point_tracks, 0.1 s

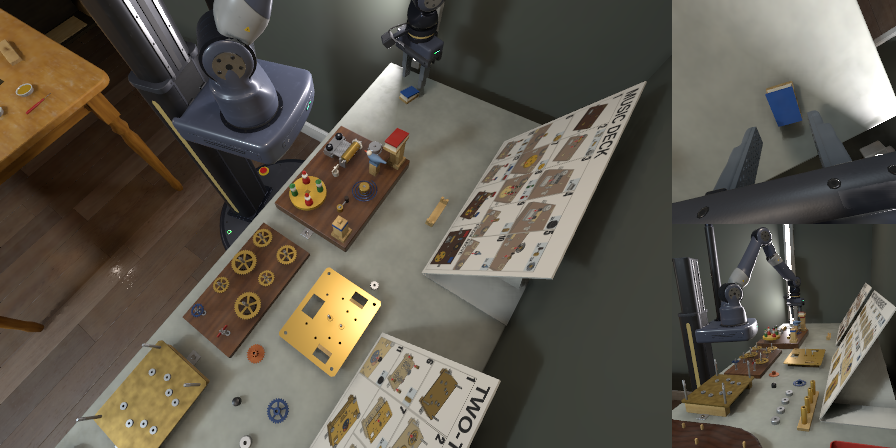R 207 -390 886, 9 42 90, -61 -69 38, 47. Base. Camera 720, -8 -42 -90
0: (419.5, 33.7, 0.777)
1: (422.1, 82.8, 0.873)
2: (404.3, 69.6, 0.898)
base: (0.000, 0.000, 0.000)

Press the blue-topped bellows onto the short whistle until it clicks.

0: (418.2, 41.4, 0.795)
1: (420.7, 88.5, 0.891)
2: (403.3, 75.2, 0.916)
